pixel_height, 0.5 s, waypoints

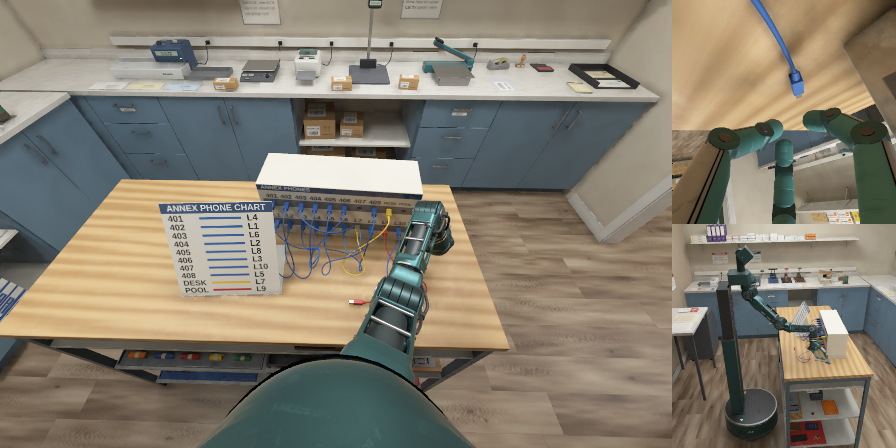R 328 691 524, 34 72 60, -25 -55 80, 20, tips 0 -10 153, 25 15 152, -14 8 152. Base. Head 0 50. Camera 755, 0 77 64, 100 0 0

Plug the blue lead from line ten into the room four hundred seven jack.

R430235053502497489500t500500500i500500500m500500500 B500500500
